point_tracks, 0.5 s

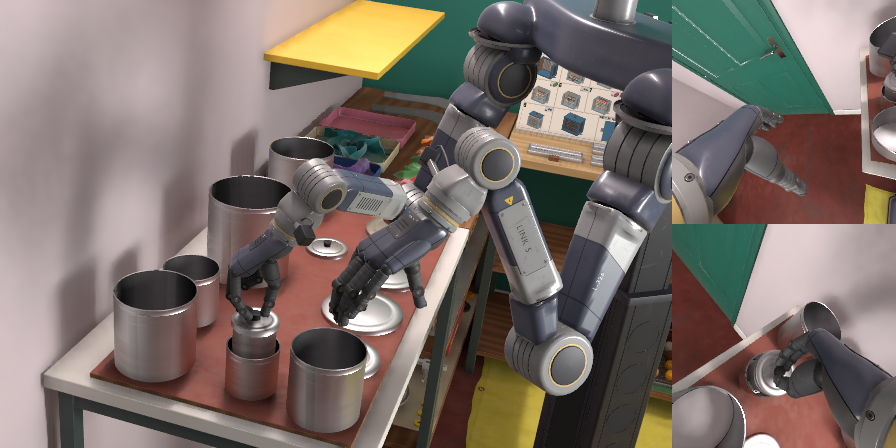R -131 142 1449, 4 92 40, -100 6 -4, 11, tips 15 34 124, 23 60 125, 6 60 125, -10 43 55, -22 42 50. L 57 105 1150, -9 90 42, 94 -6 34, 96, tips 15 12 123, 21 -106 124, 4 -106 125, -13 -107 122, -28 -104 102. Base. Camera 910, 9 -90 -42
0: (250.2, 243.1, 1.401)
1: (265.0, 308.6, 1.449)
2: (246.4, 309.7, 1.448)
3: (0.015, 0.034, 0.124)
4: (0.023, 0.060, 0.125)
5: (0.006, 0.060, 0.125)
6: (-0.010, 0.043, 0.055)
7: (-0.022, 0.042, 0.050)
10: (389.1, 220.3, 1.100)
11: (418.6, 299.1, 1.170)
12: (336.8, 307.4, 1.131)
13: (0.015, 0.012, 0.123)
14: (0.021, -0.106, 0.124)
15: (0.004, -0.106, 0.125)
16: (-0.013, -0.107, 0.122)
17: (-0.028, -0.104, 0.102)
base: (0.000, 0.000, 0.000)

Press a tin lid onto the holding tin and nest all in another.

0: (249.7, 258.9, 1.413)
1: (261.1, 323.6, 1.461)
2: (249.0, 324.3, 1.460)
3: (0.016, 0.047, 0.120)
4: (0.022, 0.054, 0.122)
5: (0.006, 0.053, 0.122)
6: (-0.010, 0.043, 0.056)
10: (389.3, 220.2, 1.100)
11: (418.6, 299.0, 1.170)
12: (336.8, 307.3, 1.131)
